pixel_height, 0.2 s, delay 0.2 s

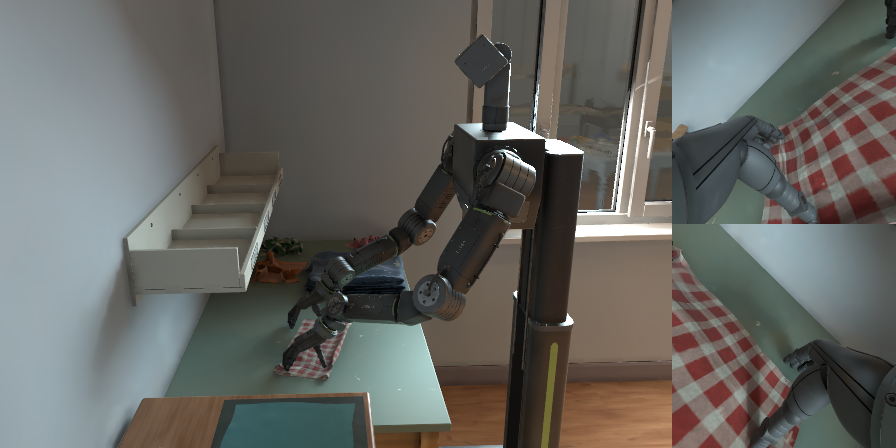R -109 855 1635, -5 100 -1, -100 -5 0, 81, tips 13 -16 101, 17 86 105, 3 89 106, -10 89 102, -23 87 86. L -103 854 1409, -5 100 0, 100 5 0, 81, tips 13 12 103, 18 -87 105, 3 -90 105, -10 -85 102, -23 -83 89. Base. Camera 867, -1 31 95, 100 2 0

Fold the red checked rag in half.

R305325008500500500495t500512504i500502499m500500500r500500500l500500500 L303364009500500500482t500487503i500505502m500507500r500505500l500501501 B500500500
